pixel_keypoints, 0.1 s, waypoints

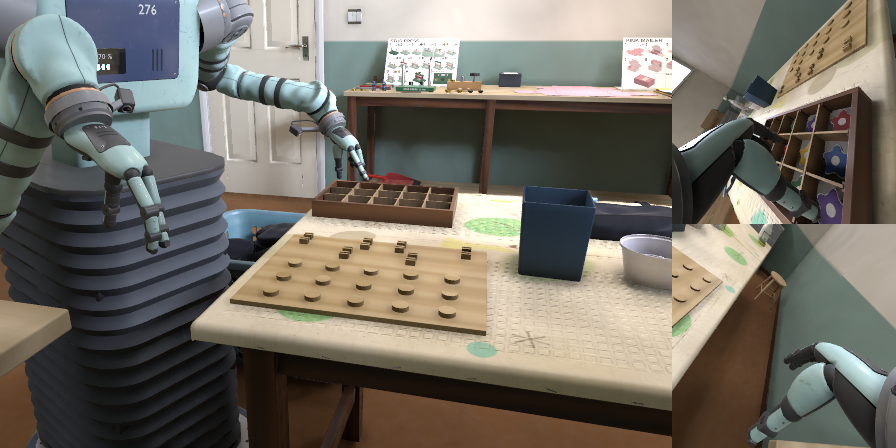R -218 6 578, 0 95 32, 77 21 -61, 81, tips 13 -10 103, 18 89 104, 3 89 105. L 37 -111 1237, 20 94 28, -60 -11 80, 60, tips 13 11 103, 13 -88 104, 6 -36 62. Base. Camera 364, 0 -95 -32

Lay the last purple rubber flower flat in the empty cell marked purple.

R282339500273493500323523501t500500500 L502354486509431485529429488t500500500i500498499m500500499 B500500500
